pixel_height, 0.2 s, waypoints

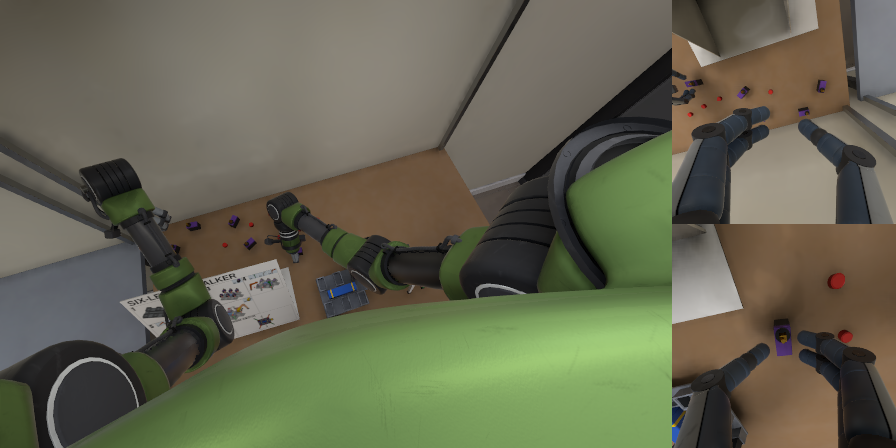R -145 947 290, -1 100 5, -16 -5 99, 31, tips 0 -25 145, 12 23 146, -12 24 146. L -492 681 281, 5 100 0, -100 5 8, 31, tips 0 25 146, 12 -24 147, -12 -24 147. Base. Camera 1006, 0 93 38, 100 0 0

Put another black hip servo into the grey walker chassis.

R295249043500500500499t500500500i500500500m500499500 L153222325500500500501t500500500i500501500m500501500 B500500500
